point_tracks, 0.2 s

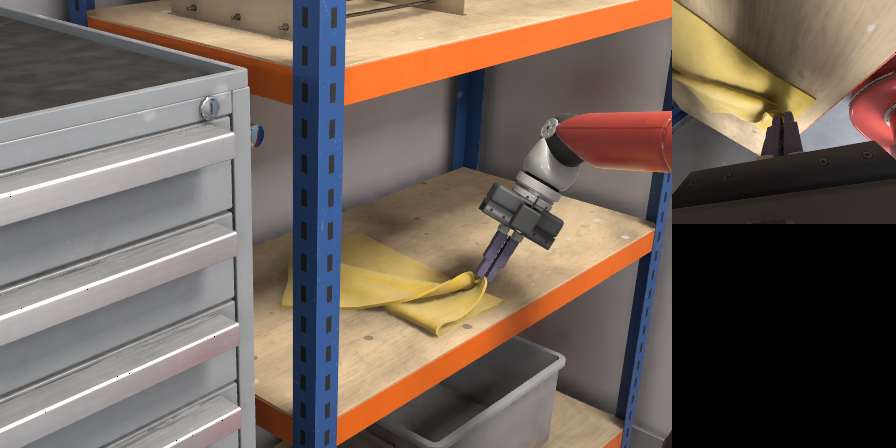R 221 70 1399, -50 86 13, 86 50 5, 3. Camera 1173, 2 -92 -38
0: (528.7, 200.6, 1.383)
1: (478.7, 266.8, 1.398)
2: (492.4, 274.8, 1.399)

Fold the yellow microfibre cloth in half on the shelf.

0: (529.3, 204.9, 1.389)
1: (479.3, 270.8, 1.402)
2: (494.0, 279.3, 1.404)
